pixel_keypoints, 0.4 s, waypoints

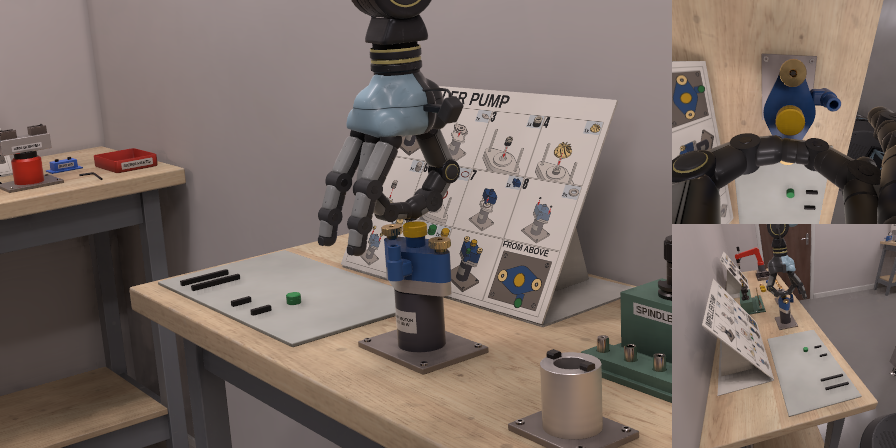R 85 -7 1340, 8 97 24, -83 20 -52, 0, tips 0 -11 157, 30 94 177, 0 3 157, -30 94 177. Base. Camera 1334, -8 -97 -24

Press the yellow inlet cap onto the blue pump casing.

R566338485580485485566490485t500513491i500500500m500481488r500500500
